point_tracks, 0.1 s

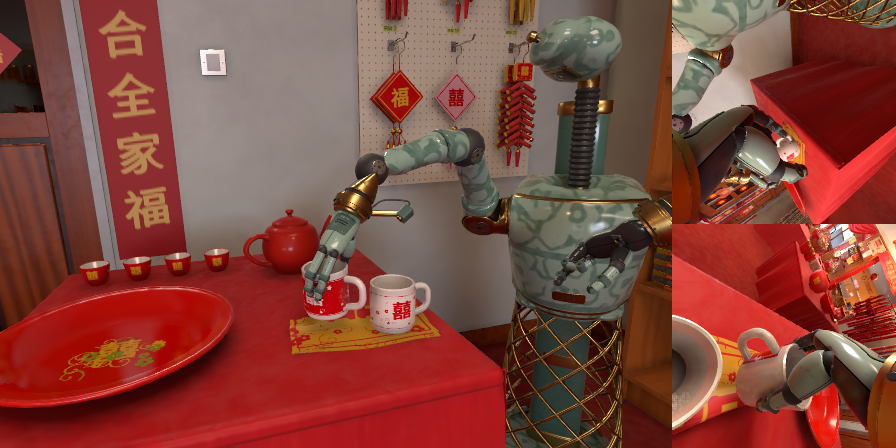R -12 96 654, -20 92 34, -49 21 -85, 65, tips 12 0 105, 18 77 107, 4 77 106. L 349 86 593, -71 68 -17, 27 4 -96, 30, tips 13 -10 105, 13 -69 105, 6 -37 62. Camera 327, -3 -97 -22
0: (343.1, 213.6, 0.613)
1: (340.3, 274.5, 0.690)
2: (313.5, 292.2, 0.618)
3: (0.012, 0.000, 0.105)
4: (0.018, 0.077, 0.107)
5: (0.004, 0.077, 0.106)
10: (624.0, 225.5, 0.613)
11: (590.1, 285.3, 0.569)
12: (561.2, 279.0, 0.618)
13: (0.013, -0.010, 0.105)
14: (0.013, -0.069, 0.105)
15: (0.006, -0.037, 0.062)

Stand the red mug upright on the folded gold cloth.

0: (346.8, 229.0, 0.611)
1: (341.7, 290.2, 0.681)
2: (319.9, 306.1, 0.622)
3: (0.014, 0.036, 0.103)
4: (0.017, 0.061, 0.108)
5: (0.004, 0.057, 0.102)
10: (623.9, 225.5, 0.613)
11: (590.0, 285.3, 0.569)
12: (561.1, 279.0, 0.618)
